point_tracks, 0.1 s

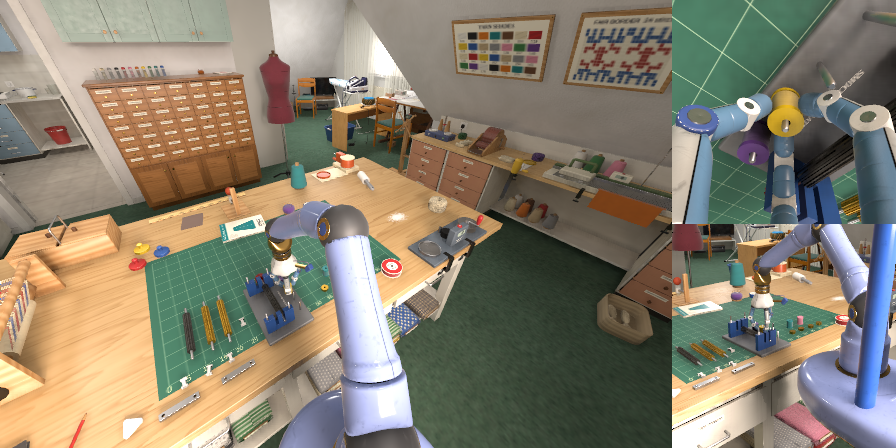R -172 219 882, 0 80 60, -72 42 -56, 26, tips 0 -20 147, 19 11 147, -19 11 147. Camera 750, 0 -80 -60
0: (282.5, 260.4, 0.810)
1: (292.2, 280.8, 0.895)
2: (281.5, 288.0, 0.869)
3: (0.000, -0.020, 0.147)
4: (0.019, 0.011, 0.147)
5: (-0.019, 0.011, 0.147)

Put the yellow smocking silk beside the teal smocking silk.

0: (282.5, 260.5, 0.811)
1: (290.2, 282.2, 0.890)
2: (283.6, 286.7, 0.874)
3: (0.000, -0.015, 0.144)
4: (0.008, 0.005, 0.142)
5: (-0.009, 0.005, 0.142)
